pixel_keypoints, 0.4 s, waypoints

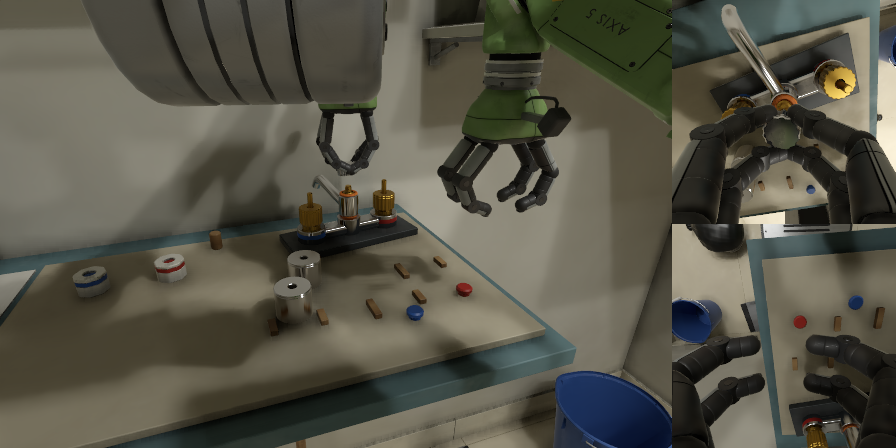R 202 -19 516, 3 91 41, -97 12 -21, 35, tips 19 -26 131, 18 25 131, -18 24 130, -18 -25 131. L 20 -97 678, 3 92 40, 100 -4 2, 8, tips 20 10 144, 18 -14 146, -18 0 141, -18 6 142. Base. Camera 336, -3 -91 -41

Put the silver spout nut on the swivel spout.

R668334500675473501634480499t500500500i500500500m500499500r500500500 L510309514517418515506419514t497481490i504539473m500523484r500472482 B500500500
